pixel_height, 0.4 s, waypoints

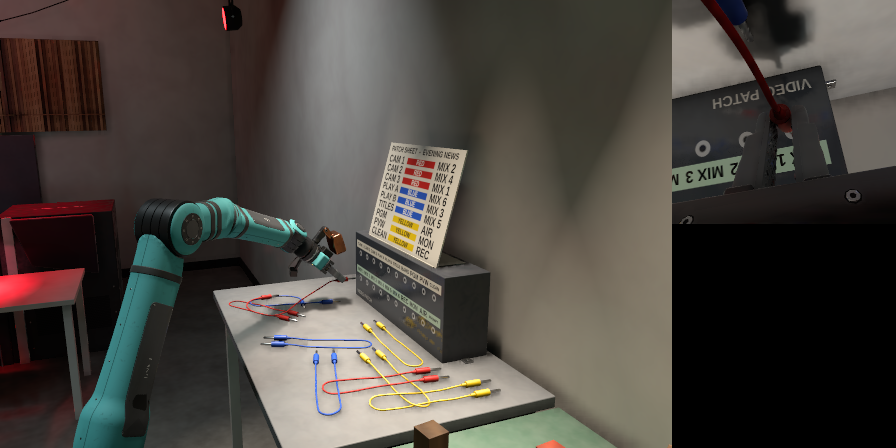R 8 523 1675, 69 68 25, -34 0 94, 13. Camera 604, 0 20 98, 100 1 0

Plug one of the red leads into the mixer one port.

R340277079500500500487
